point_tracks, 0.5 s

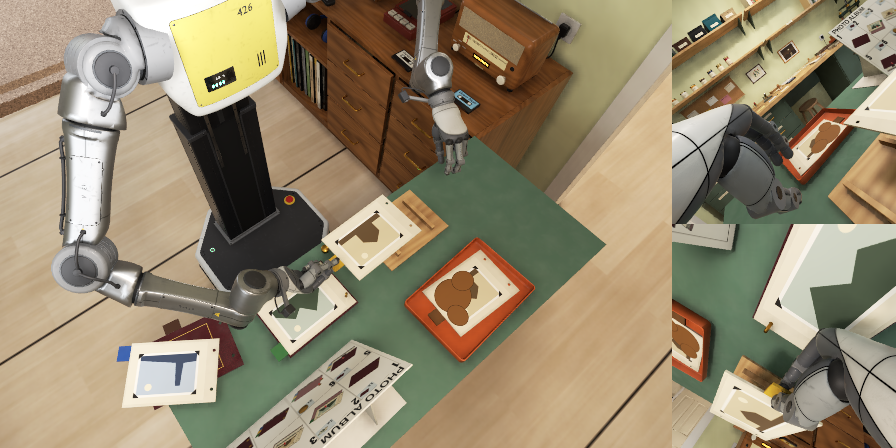R -3 96 1101, 82 -54 21, 6 45 89, 0, tips 18 44 132, 18 57 133, 7 49 68, -12 47 60. L 284 -155 1153, 11 77 63, -30 -58 76, 36, tips 14 -24 134, 26 -76 135, 7 -77 135, -11 -44 71. Base. Camera 1108, 1 -49 -87
0: (293.0, 289.3, 1.075)
1: (333.4, 260.2, 1.092)
2: (333.9, 263.2, 1.110)
3: (0.018, 0.044, 0.132)
4: (0.018, 0.057, 0.133)
5: (0.007, 0.049, 0.068)
6: (-0.012, 0.047, 0.060)
10: (447.0, 120.6, 1.077)
11: (439.6, 157.8, 1.174)
12: (450.2, 168.2, 1.131)
13: (0.014, -0.024, 0.134)
14: (0.026, -0.076, 0.135)
15: (0.007, -0.077, 0.135)
16: (-0.011, -0.044, 0.071)
base: (0.000, 0.000, 0.000)

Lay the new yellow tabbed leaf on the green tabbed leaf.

0: (293.5, 288.9, 1.076)
1: (333.8, 259.8, 1.092)
2: (334.4, 262.8, 1.110)
3: (0.023, 0.084, 0.106)
4: (0.028, 0.016, 0.104)
5: (0.007, 0.048, 0.068)
6: (-0.011, 0.046, 0.060)
10: (447.2, 120.6, 1.077)
11: (439.7, 157.8, 1.175)
12: (450.3, 168.2, 1.132)
13: (0.014, -0.024, 0.135)
base: (0.000, -0.084, 0.000)
